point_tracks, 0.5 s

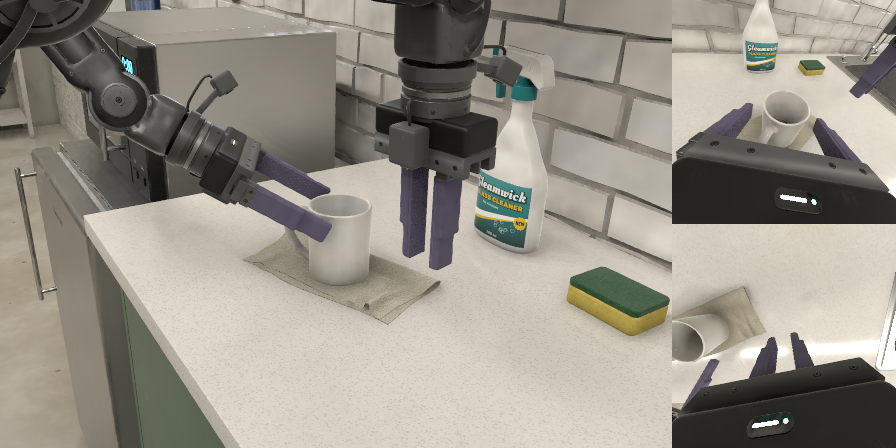R 92 25 673, 1 90 43, 66 31 -68, 25. L -22 -18 821, 86 46 23, 2 41 -91, 104. Camera 406, 2 -91 -40
0: (432.5, 134.3, 0.622)
1: (409.8, 240.8, 0.688)
2: (443.3, 255.7, 0.658)
10: (230.6, 162.3, 0.794)
11: (317.3, 229.7, 0.764)
12: (317.4, 190.7, 0.878)

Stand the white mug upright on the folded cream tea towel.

0: (432.1, 134.0, 0.622)
1: (409.6, 240.6, 0.688)
2: (443.1, 255.5, 0.658)
10: (174.5, 98.9, 0.762)
11: (262.7, 166.8, 0.732)
12: (270.1, 134.8, 0.846)
